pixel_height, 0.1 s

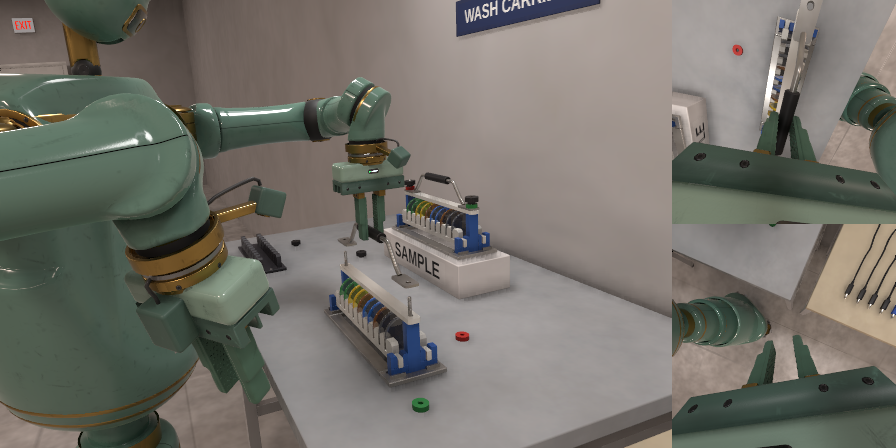R -101 232 398, 17 95 25, 83 0 -56, 26. L 42 231 850, -1 100 0, -94 -1 -33, 17. Base. Camera 434, -2 24 97, 100 8 0

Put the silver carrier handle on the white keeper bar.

R239378202 L370231202499500499492 B500500500
